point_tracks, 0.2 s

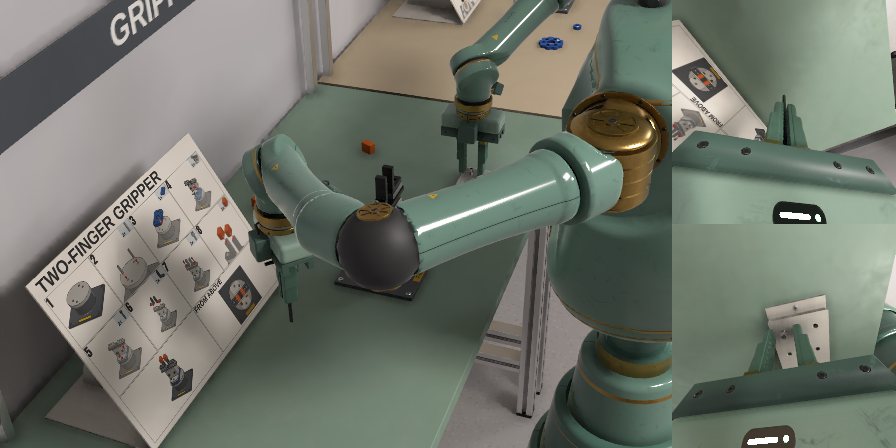R 263 -111 1929, 6 81 58, 92 18 -35, 26. L -68 97 1437, 5 81 58, 40 51 -76, 4. Base. Camera 1923, -6 -81 -58
0: (472.2, 111.1, 1.859)
1: (459.6, 163.8, 1.937)
2: (482.5, 167.5, 1.921)
10: (280.5, 222.5, 1.368)
11: (290.6, 295.2, 1.428)
12: (284.4, 285.6, 1.446)
base: (0.000, 0.000, 0.000)

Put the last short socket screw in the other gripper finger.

0: (471.9, 111.0, 1.859)
1: (465.7, 164.7, 1.932)
2: (475.7, 166.4, 1.925)
10: (280.3, 222.6, 1.368)
11: (289.9, 294.4, 1.430)
12: (284.8, 286.5, 1.445)
